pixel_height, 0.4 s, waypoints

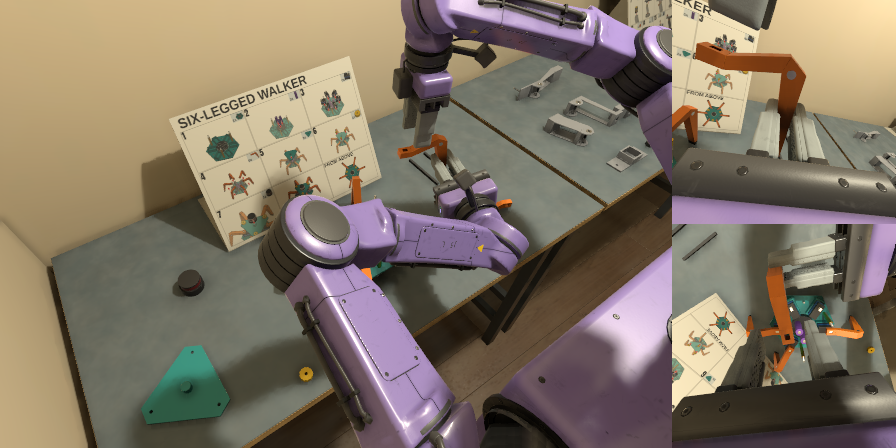R 131 450 587, 1 100 -1, 24 -1 -97, 44. L 189 525 594, -24 1 97, 95 -22 23, 15. Base. Camera 745, -1 77 64, 100 2 0

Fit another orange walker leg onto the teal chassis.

R411148254501500500500 L442161215500500500492 B500500500
